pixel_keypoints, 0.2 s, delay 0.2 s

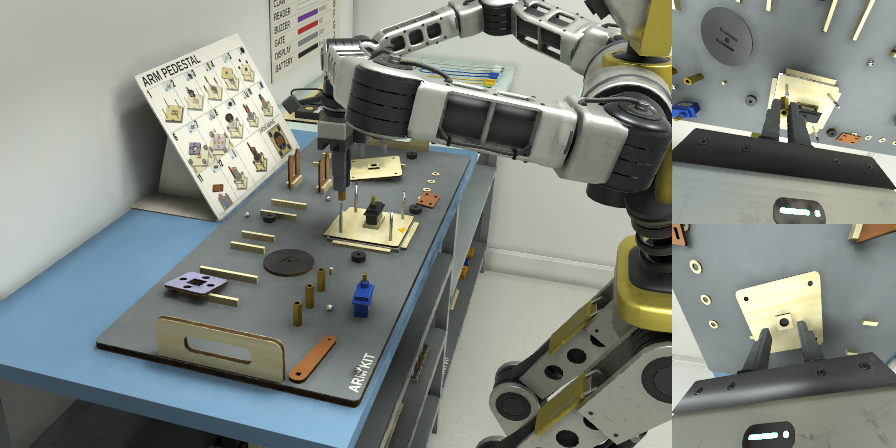R 78 -159 1515, 11 89 43, -99 9 6, 37. L 10 -72 1199, 0 90 44, 32 -41 85, 11. Base. Camera 588, 1 -90 -44

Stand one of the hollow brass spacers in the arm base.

R530307500 L505334504507433500503439508 B500500500
